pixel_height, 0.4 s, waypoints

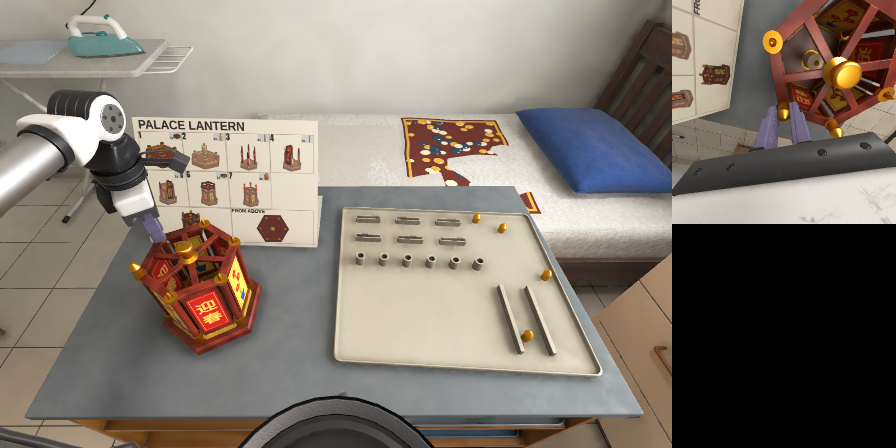R -324 444 396, 0 100 -1, 51 -1 -86, 17. Base. Head 0 47. Camera 644, 0 73 68, 100 0 0

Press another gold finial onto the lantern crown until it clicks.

R155230202501500500483
